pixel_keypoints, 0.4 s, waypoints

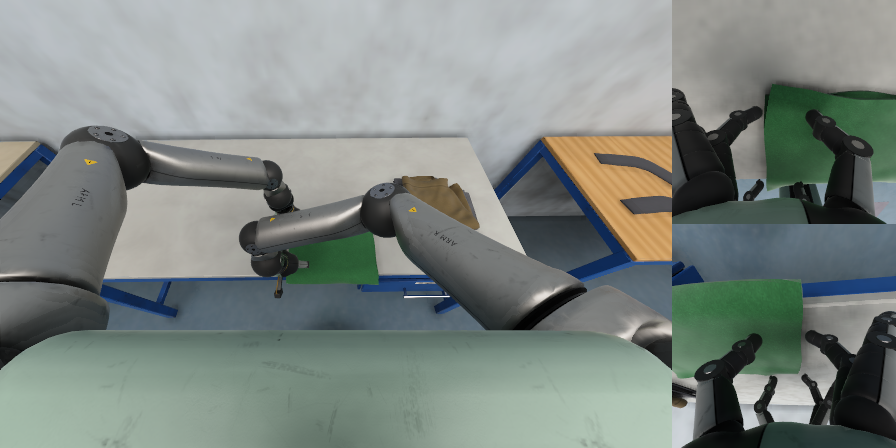R -151 142 767, 6 23 97, -100 2 5, 50, tips 0 -35 145, 23 99 132, 0 33 147, -23 101 131. L -150 20 842, 6 43 90, 100 -2 -5, 51, tips 0 35 145, 23 -103 129, 0 -33 146, -23 -99 132. Base. Head 0 58. Camera 1563, 0 -53 -85

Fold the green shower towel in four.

R446559520467562517444562518t500500500i500504496m500501500r500502498 L451487518468509516452510515t500499500i500500500m500500500r500497497 B500500500
